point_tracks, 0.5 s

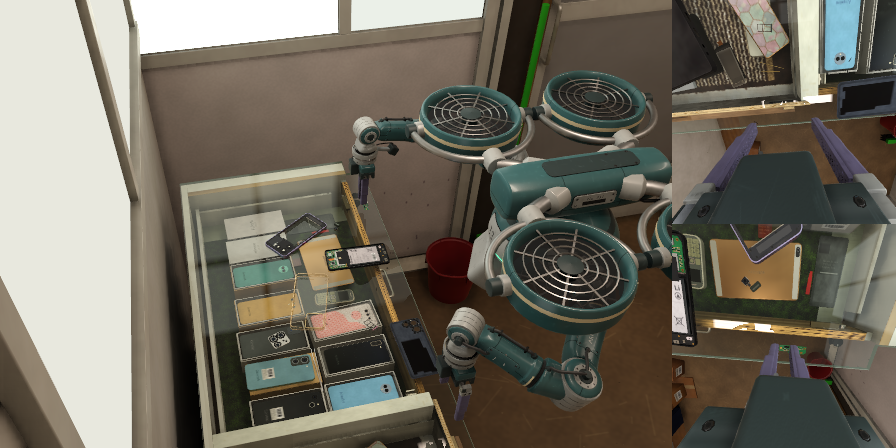R 75 -75 1929, -2 73 68, -22 -66 72, 16. L 241 358 1416, 0 73 68, -22 -67 71, 80. Camera 1305, 0 -73 -68
0: (363.4, 162.8, 1.848)
1: (363.1, 200.4, 1.917)
2: (360.0, 192.4, 1.942)
10: (457.7, 361.1, 1.334)
11: (442.7, 375.4, 1.451)
12: (459.1, 416.1, 1.380)

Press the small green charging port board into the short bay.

0: (365.7, 160.9, 1.873)
1: (366.0, 198.0, 1.942)
2: (362.9, 190.2, 1.967)
10: (457.8, 361.0, 1.334)
11: (442.7, 375.4, 1.451)
12: (459.1, 416.1, 1.380)
